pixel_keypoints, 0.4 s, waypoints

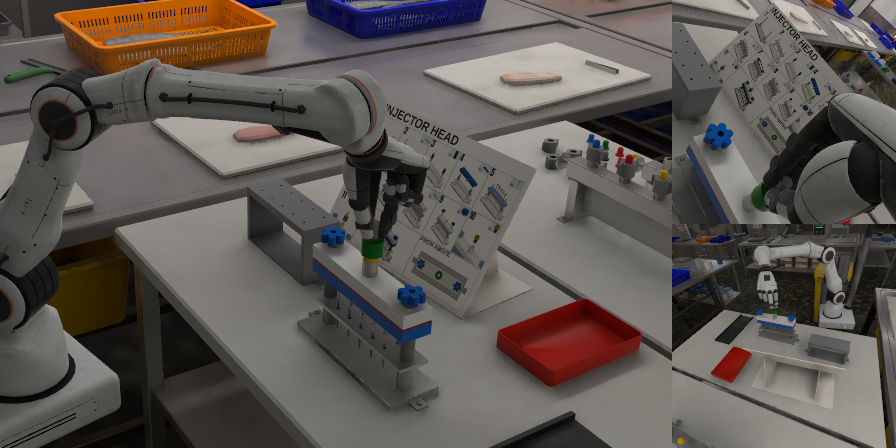R 58 4 1533, 0 87 50, 46 -44 77, 0, tips 21 51 176, 34 69 177, 7 76 177, -14 61 79, -31 60 72. Base. Camera 1811, 4 -89 -46

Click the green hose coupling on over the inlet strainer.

R537402501534507502538501499t502526491i496490496m500485492r500500500l501500500 B500500500
